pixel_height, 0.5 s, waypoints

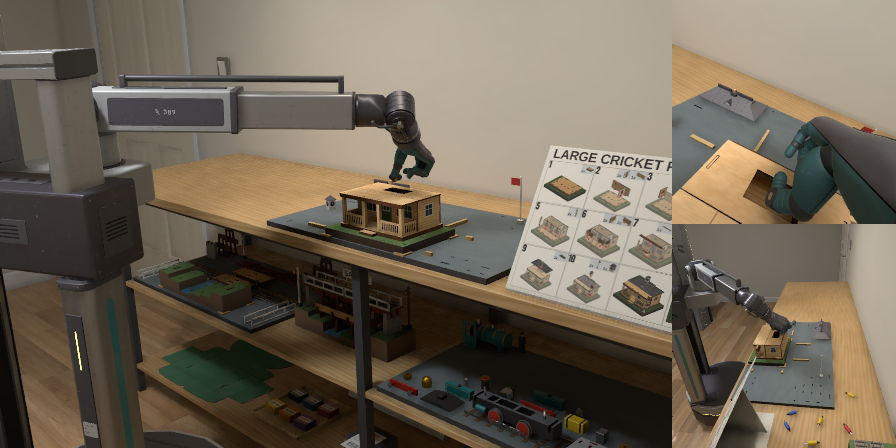R 144 411 1817, -29 93 22, 73 6 68, 7, tips 18 29 105, 18 67 105, 7 34 83, -8 30 74, -18 32 64. Base. Camera 550, -1 27 96, 100 5 0

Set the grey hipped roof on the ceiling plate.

R403178143500500500505t500497502i500505505m499505509r500502503l500501506 B500500500
